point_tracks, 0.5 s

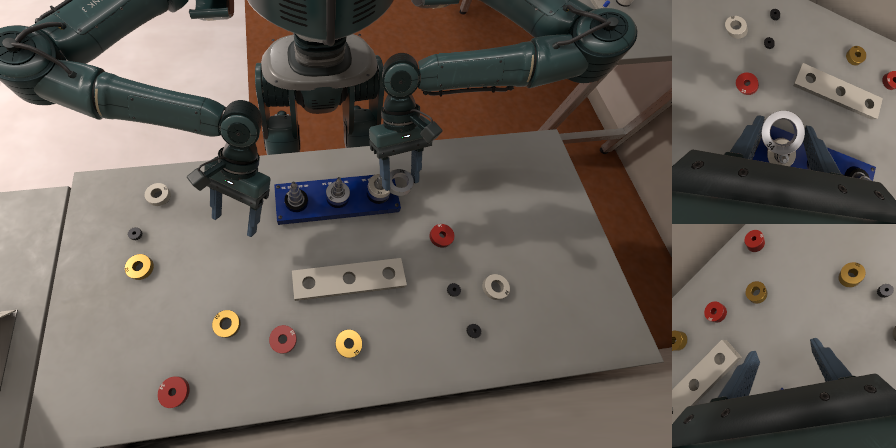R -202 -6 700, -24 75 62, -90 -41 16, 72. L 135 -92 731, 11 78 61, -95 26 -16, 54. Base. Camera 787, 3 -39 -92
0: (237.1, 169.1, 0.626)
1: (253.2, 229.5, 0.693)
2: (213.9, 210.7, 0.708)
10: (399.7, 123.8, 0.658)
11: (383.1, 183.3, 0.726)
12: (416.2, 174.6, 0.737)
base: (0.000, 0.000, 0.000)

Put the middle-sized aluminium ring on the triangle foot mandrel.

0: (190.5, 159.0, 0.664)
1: (197.1, 217.7, 0.730)
2: (171.9, 189.4, 0.755)
10: (341.3, 117.4, 0.647)
11: (326.0, 175.9, 0.717)
12: (356.9, 173.7, 0.722)
